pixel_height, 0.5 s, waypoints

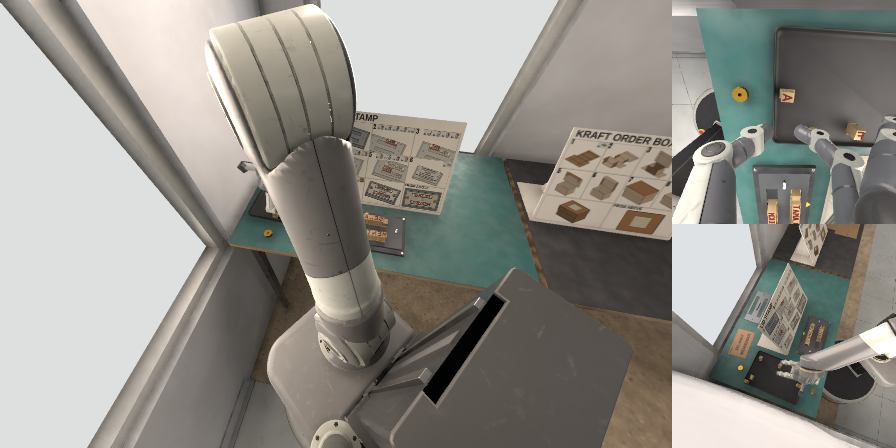R -171 596 513, 1 100 0, 24 0 97, 27, tips 0 -26 176, 30 124 158, 0 24 178, -30 125 157. Base. Head -42 54. Camera 678, 0 81 59, 100 0 0

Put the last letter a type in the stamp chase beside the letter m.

R272202073500501502499t500500500i500501500m500500500r500500500 B500500500
